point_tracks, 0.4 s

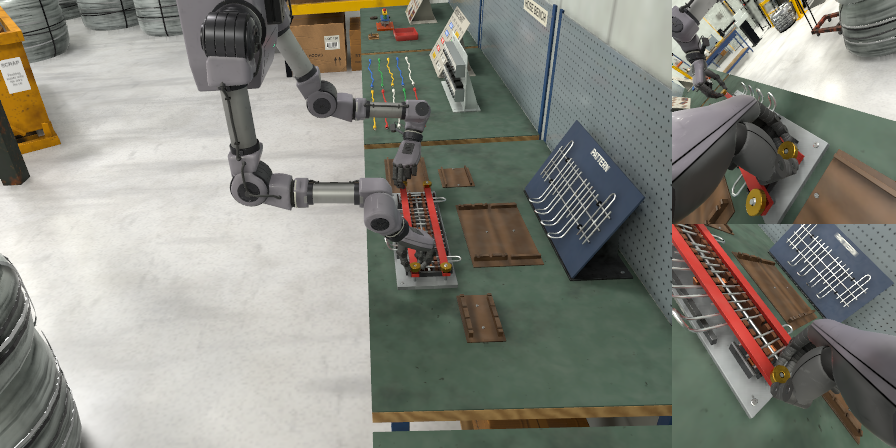R 206 106 1499, 7 85 53, 92 -26 30, 22, tips 14 27 124, 22 65 126, 5 65 125, -12 43 56, -28 40 51. L 219 -137 1893, 8 85 52, 45 -50 74, 22, tips 16 -27 124, 22 -64 125, 5 -64 125, -12 -43 56, -28 -40 51. Base. Camera 955, -7 -85 -52
0: (414.2, 224.7, 1.435)
1: (406.7, 265.8, 1.493)
2: (420.9, 261.2, 1.505)
3: (0.014, 0.027, 0.124)
4: (0.022, 0.065, 0.126)
5: (0.005, 0.065, 0.125)
6: (-0.012, 0.043, 0.056)
7: (-0.028, 0.040, 0.051)
10: (400.6, 148.0, 1.830)
11: (403.7, 178.6, 1.908)
12: (399.1, 184.3, 1.877)
13: (0.016, -0.027, 0.124)
14: (0.022, -0.064, 0.125)
15: (0.005, -0.064, 0.125)
16: (-0.012, -0.043, 0.056)
17: (-0.028, -0.040, 0.051)
base: (0.000, 0.000, 0.000)

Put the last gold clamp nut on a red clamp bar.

0: (414.2, 224.1, 1.434)
1: (406.1, 264.6, 1.494)
2: (422.2, 261.7, 1.499)
3: (0.015, 0.026, 0.124)
4: (0.022, 0.066, 0.126)
5: (0.005, 0.066, 0.125)
7: (-0.027, 0.040, 0.051)
10: (401.3, 147.3, 1.827)
11: (405.3, 178.2, 1.904)
12: (398.0, 183.4, 1.876)
13: (0.017, -0.026, 0.124)
14: (0.022, -0.065, 0.125)
16: (-0.012, -0.042, 0.056)
17: (-0.027, -0.040, 0.051)
